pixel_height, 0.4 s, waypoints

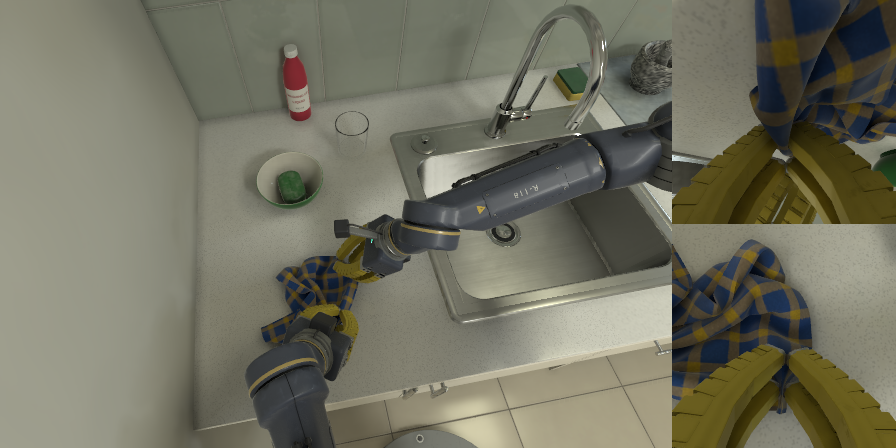R -10 679 307, -56 82 10, 18 0 98, 2. L -22 669 194, 24 79 56, -92 0 39, 0. Camera 719, -3 86 51, 100 4 0

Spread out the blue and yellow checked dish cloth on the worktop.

R343263043500500500503 L337317054500500500501
